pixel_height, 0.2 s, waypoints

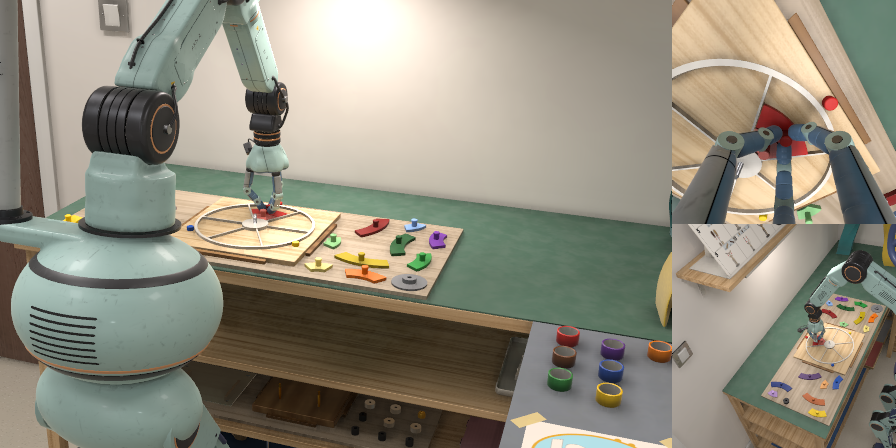R -141 693 1883, 0 100 0, 100 0 6, 10, tips 0 -11 145, 12 7 145, -12 7 145. Base. Camera 734, 1 36 93, 100 -2 0

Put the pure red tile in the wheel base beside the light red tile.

R267206039500500500506t500497500i502501500m498501500
